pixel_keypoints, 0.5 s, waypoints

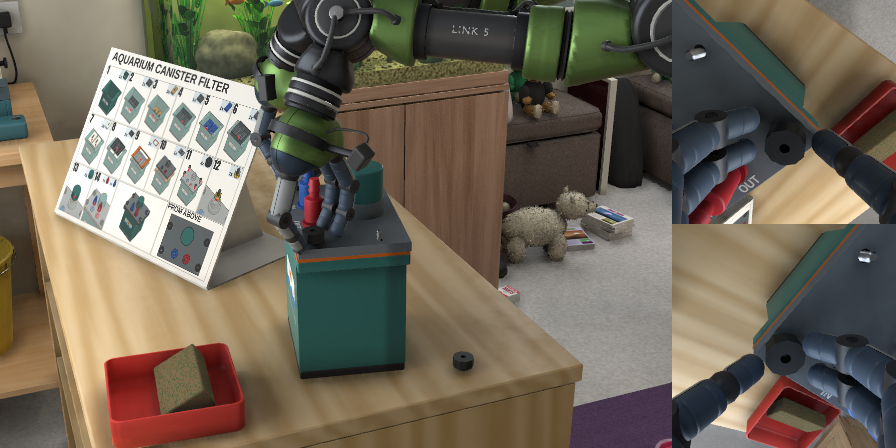R -55 -67 1296, 7 96 28, 80 11 -59, 25, tips 0 -21 143, 12 20 145, -12 22 146. L -24 7 1140, 7 85 52, -67 42 -61, 34, tips 0 27 145, 12 -24 146, -12 -25 147. Base. Camera 672, -2 -92 -40

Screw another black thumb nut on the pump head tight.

R443290494437430490477421512t500496502i500504501m500502500 L480364499476525490477486506t500500500i500499500m500500500 B500500500
